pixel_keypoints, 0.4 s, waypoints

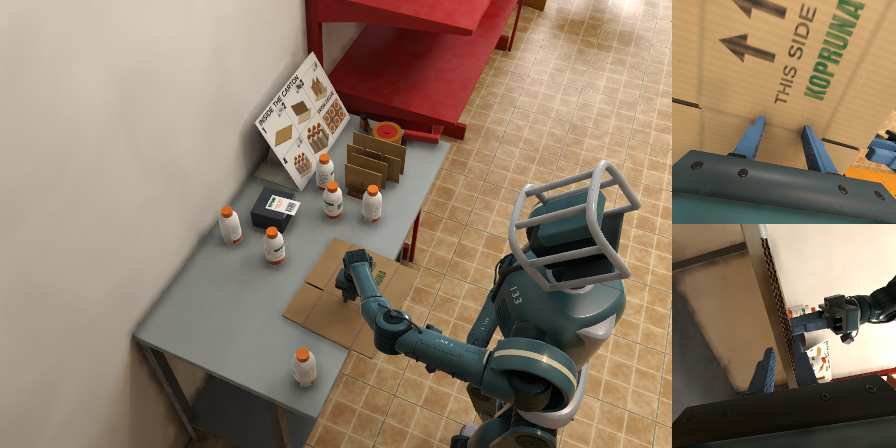R 185 306 1776, -89 -35 29, -1 -63 -78, 24. L 58 232 1801, 1 63 78, 91 32 -27, 50. Base. Camera 2432, -1 -63 -78

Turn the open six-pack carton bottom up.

R596688493557668494558657494 L519583502527622503509611501 B500500500
